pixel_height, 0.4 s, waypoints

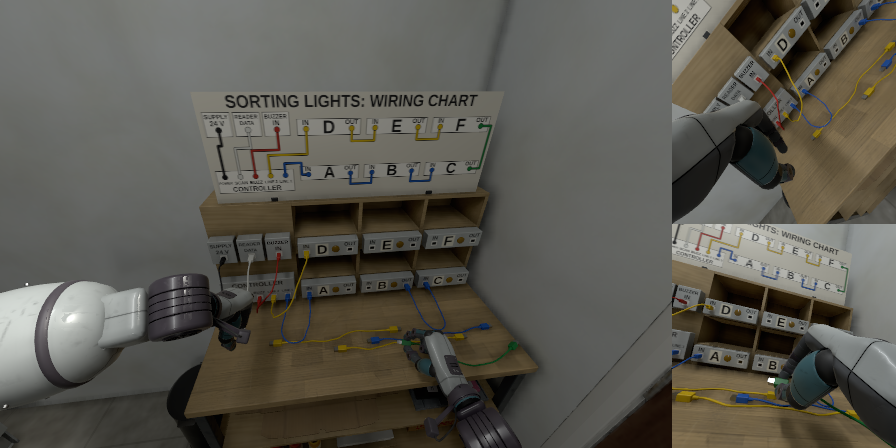R 203 615 437, -35 63 70, 17 -69 71, 0, tips 21 43 153, 24 71 155, 9 56 79. L -237 511 386, -18 98 3, -14 0 -99, 11, tips 22 -36 153, 24 -80 155, 9 -55 93. Base. Head 0 29. Camera 695, 0 48 88, 100 0 0

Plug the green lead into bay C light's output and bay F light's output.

R410340089525501494501t503518494i503481493m500500500 L235334184t500500500i500500500m500500500 B500500500
